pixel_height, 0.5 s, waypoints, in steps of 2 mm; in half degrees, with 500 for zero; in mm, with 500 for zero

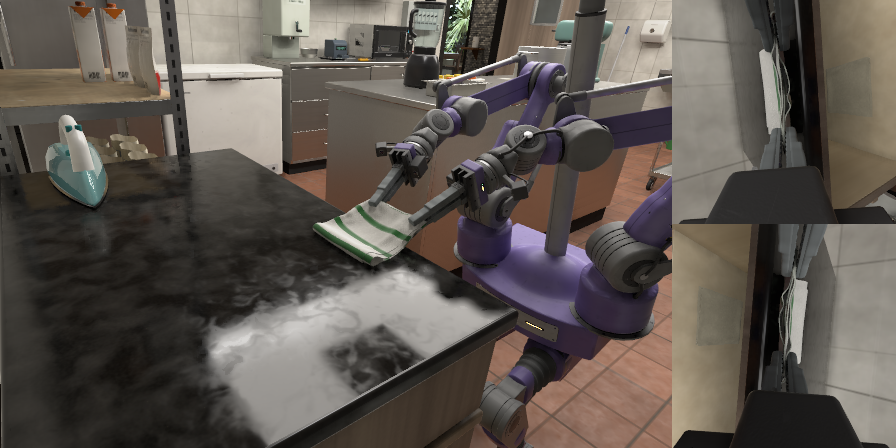R 90 300 757, -54 46 -71, -38 -88 -28, 4. L 154 298 671, -81 47 -36, 39 88 27, 4. Camera 1140, 2 42 91, 100 -4 0

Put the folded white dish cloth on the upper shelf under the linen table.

R384147471503500496500 L428163470503500496501
